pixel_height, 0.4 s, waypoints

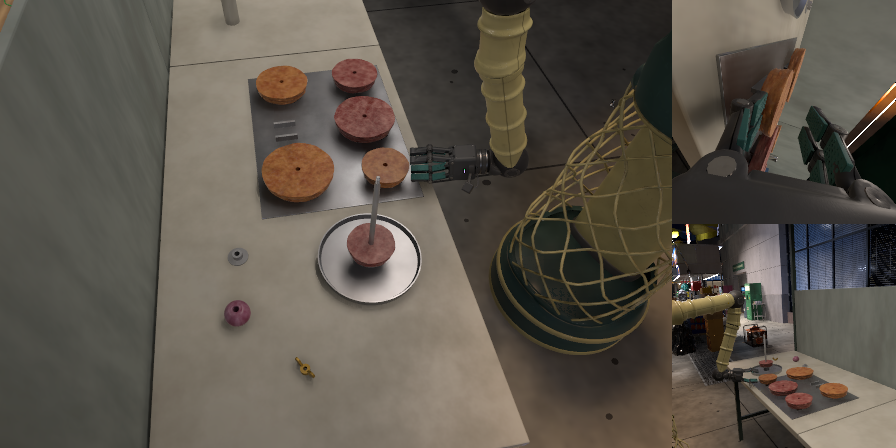R 210 899 821, -98 17 9, -17 -98 2, 54. Base. Camera 966, 0 82 58, 100 0 0

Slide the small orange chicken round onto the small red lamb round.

R414166057500501500500 B500500500
